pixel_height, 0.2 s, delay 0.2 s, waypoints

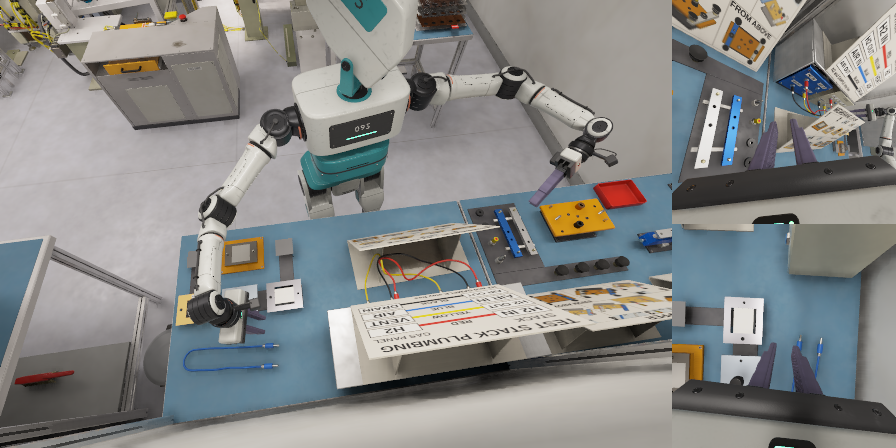R -235 931 151, 23 97 1, 4 0 -100, 28. L 629 835 514, -54 61 -58, -59 -77 -25, 24. Base. Camera 1060, -1 89 46, 100 1 0

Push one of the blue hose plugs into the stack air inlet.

R258327125500500506500 L534200225 B500500500
